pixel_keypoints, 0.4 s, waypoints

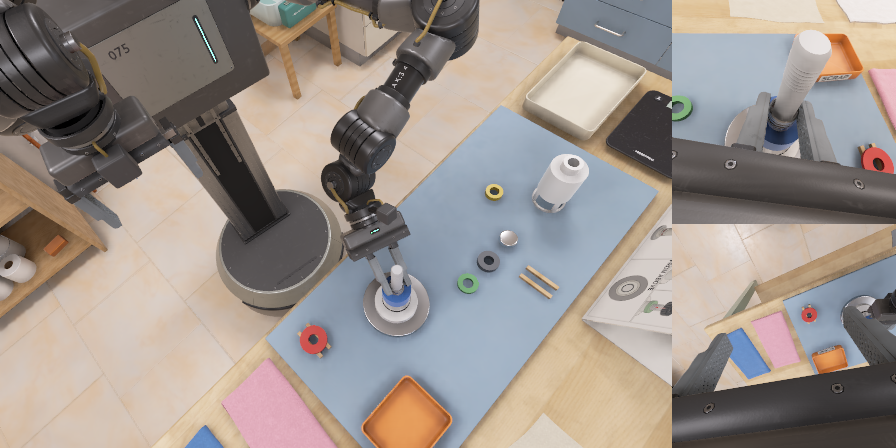R -237 -41 518, 12 45 88, 81 -56 17, 110. L 108 107 718, 42 90 10, -90 42 -9, 28. Base. Camera 840, -12 -45 -88

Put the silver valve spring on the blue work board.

R257361500 L532494491548593491569577491 B500500500
